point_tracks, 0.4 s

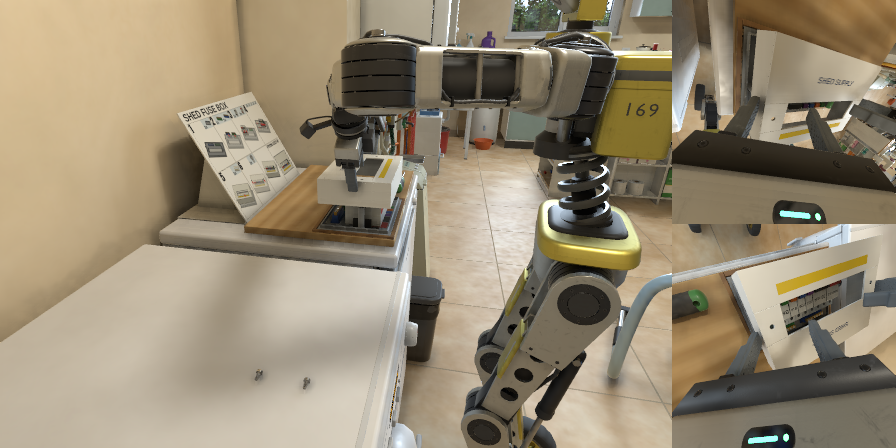R 86 -179 1128, -11 99 -9, -22 -11 -97, 66. L 43 -109 963, 12 62 77, 20 -78 59, 66. Base. Camera 1277, -1 -92 -39
0: (373.7, 106.3, 1.138)
1: (371.4, 156.5, 1.170)
2: (366.3, 147.6, 1.086)
10: (349.6, 129.1, 0.870)
11: (358.2, 158.8, 0.989)
12: (351.3, 187.2, 0.938)
base: (0.000, 0.000, 0.000)

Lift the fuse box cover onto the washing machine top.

0: (374.0, 96.2, 1.125)
1: (371.4, 147.2, 1.153)
2: (366.6, 136.9, 1.071)
10: (349.9, 115.9, 0.862)
11: (358.6, 146.5, 0.981)
12: (351.8, 174.4, 0.933)
